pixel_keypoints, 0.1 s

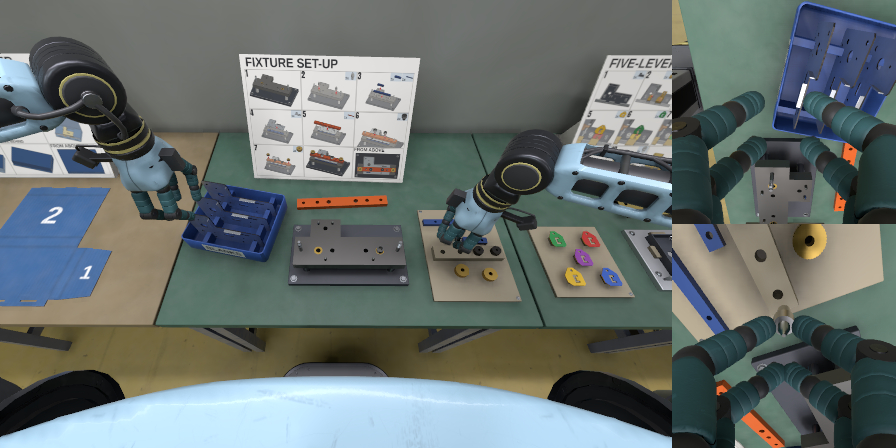R 236 23 561, -11 48 87, -37 79 -49, 10, tips 18 -13 130, 19 13 130, -19 6 128, -19 -6 128. L -270 -34 476, 0 53 85, 0 -85 53, 25, tips 19 21 131, 19 -21 131, -19 -21 131, -19 20 131. Base. Head 0 58. Camera 588, 0 -53 -85

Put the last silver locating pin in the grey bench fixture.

R629463454602506462595514473t500509497i500485494m500492496r500508496 L304393500350456497342483503t500500500i500500500m500500500r500501500 B500500500
